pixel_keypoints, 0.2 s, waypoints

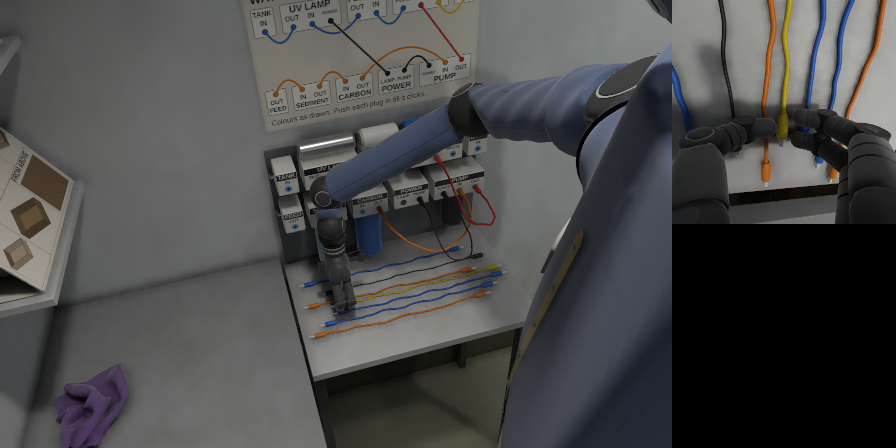R 19 231 1596, 12 86 49, 23 46 -86, 17, tips 0 -20 159, 15 19 160, -15 19 160. Base. Camera 1883, -9 -79 -61

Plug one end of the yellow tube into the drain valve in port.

R500567501504613498507621503t500505500i500495500m500495500 B500500500
